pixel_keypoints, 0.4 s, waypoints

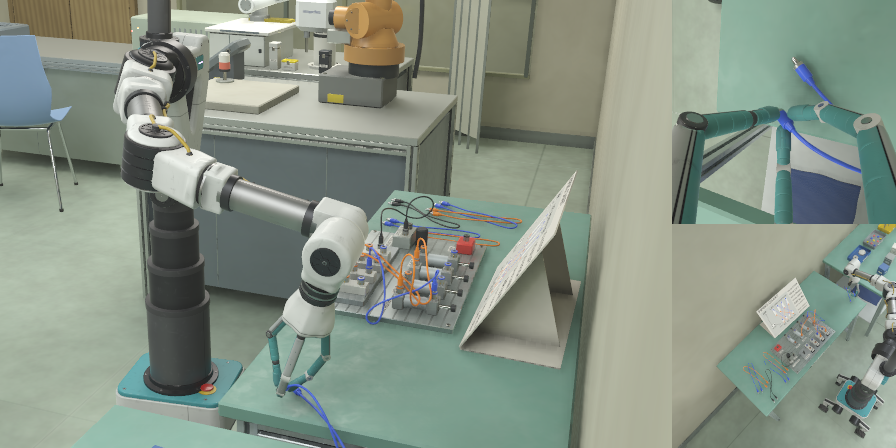R -87 271 1375, -28 79 54, 70 55 -45, 10, tips 0 -11 199, 10 5 200, -10 6 199. Base. Camera 787, 3 -93 -36

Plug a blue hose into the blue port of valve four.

R466661500444732498452745502t500503499i495497498m505498499 B499500500
